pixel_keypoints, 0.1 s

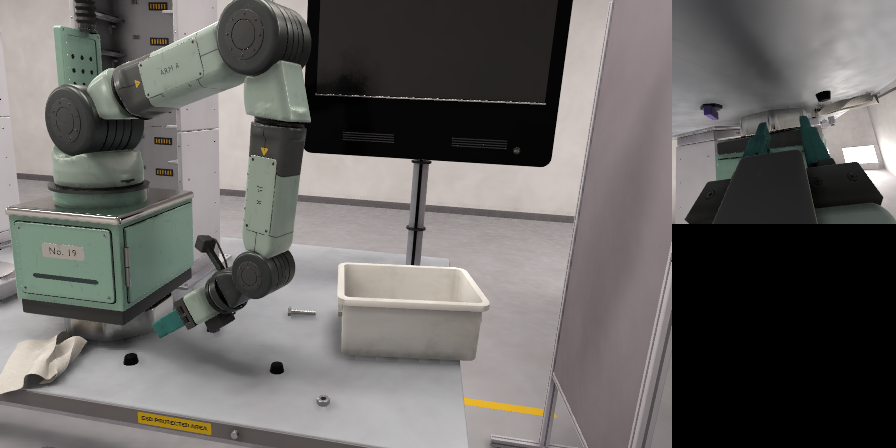R -278 168 845, -76 44 47, -43 19 -88, 44. Camera 426, 4 -97 -24

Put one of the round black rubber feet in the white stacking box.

R382600495349631494322651494
